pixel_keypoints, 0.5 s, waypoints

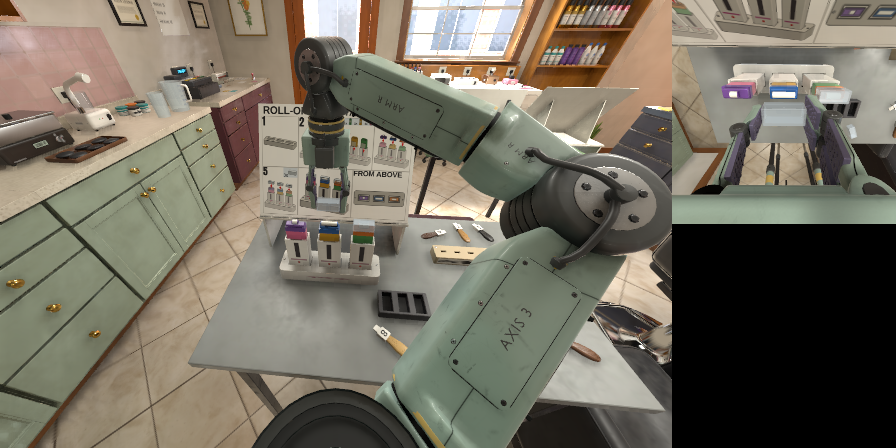R -17 -52 497, 0 76 65, 100 5 -6, 51. Base. Camera 537, 0 -76 -65

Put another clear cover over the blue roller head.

R490413575479482563505485565 B500500500
